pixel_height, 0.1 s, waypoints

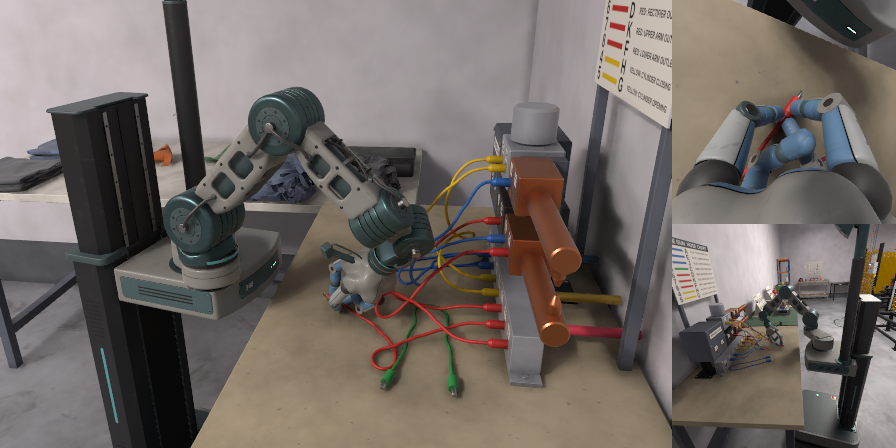R 1 578 1004, -44 77 47, 73 -1 68, 3, tips 0 -13 158, 25 0 157, 0 9 156, 23 0 98. Base. Camera 601, -1 38 93, 100 2 0

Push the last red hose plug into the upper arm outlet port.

R342299027499500499497t500514494i496500499m500486492r500500501 B500500500
